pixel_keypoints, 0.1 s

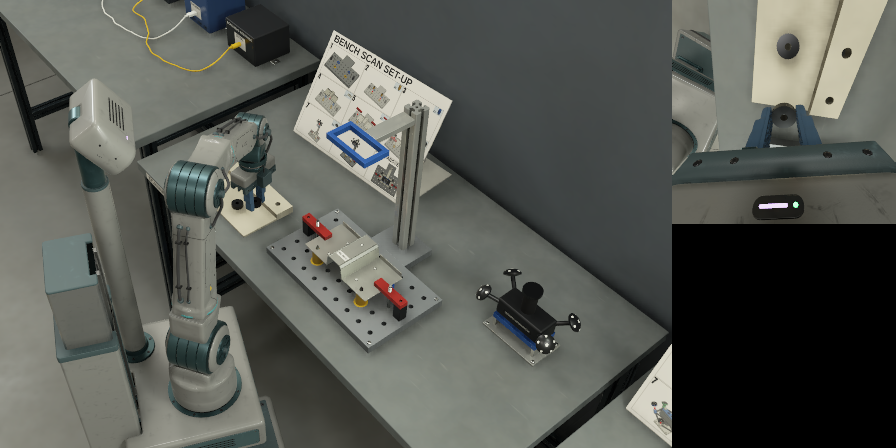R -196 -55 2075, -1 71 71, 60 -56 57, 29. Base. Camera 1504, 2 -71 -70

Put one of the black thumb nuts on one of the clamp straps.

R432406484432467488436460481 B500500500
